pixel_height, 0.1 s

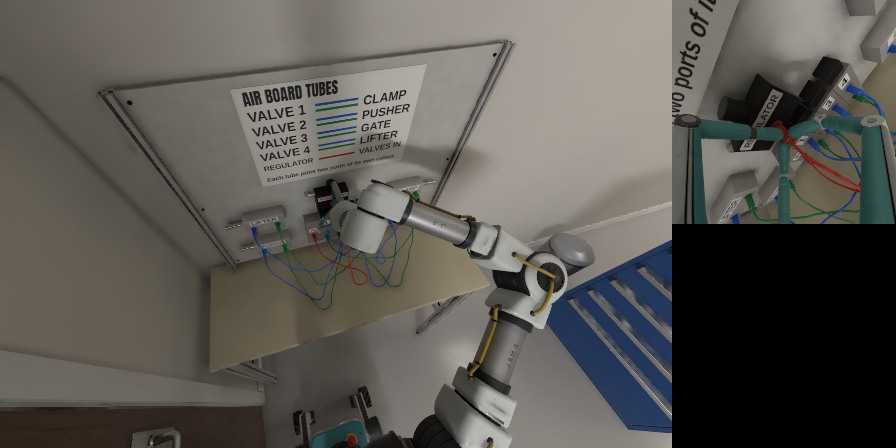R -11 585 499, -22 62 75, 18 78 -59, 9, tips 0 -8 166, 11 7 167, -10 6 167. Base. Head -16 53. Camera 863, 0 80 59, 100 0 0

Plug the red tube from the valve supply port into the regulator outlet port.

R332205282506500502491t500504497i490495495m509495495 B500500500 E500500
